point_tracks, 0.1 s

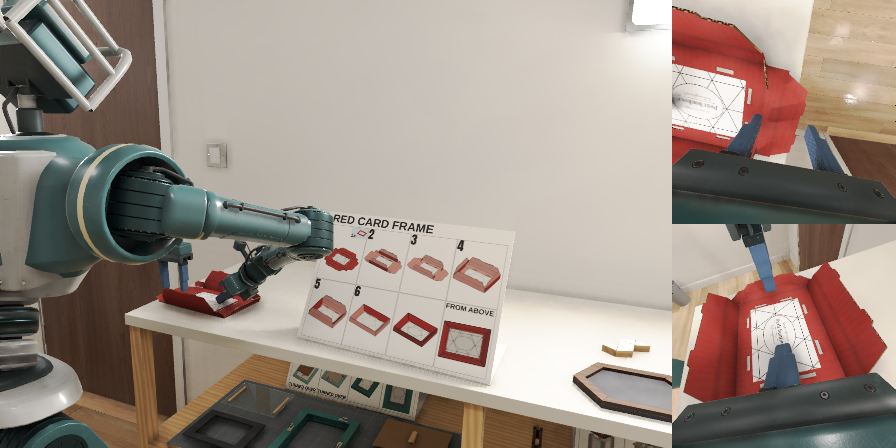R -299 194 1331, -67 52 53, 52 -19 84, 0. L -445 169 1407, 3 98 19, -87 -6 49, 60. Base. Camera 1287, 1 -98 -21
0: (247.2, 276.0, 1.267)
1: (217.9, 298.4, 1.323)
2: (223.2, 296.0, 1.339)
10: (169.9, 241.8, 1.385)
11: (163.8, 282.4, 1.427)
12: (184.5, 285.9, 1.388)
base: (0.000, 0.000, 0.000)

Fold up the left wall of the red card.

0: (247.0, 280.9, 1.268)
1: (218.0, 304.1, 1.322)
2: (223.3, 301.8, 1.339)
10: (168.9, 242.8, 1.389)
11: (163.2, 284.3, 1.430)
12: (186.9, 286.3, 1.384)
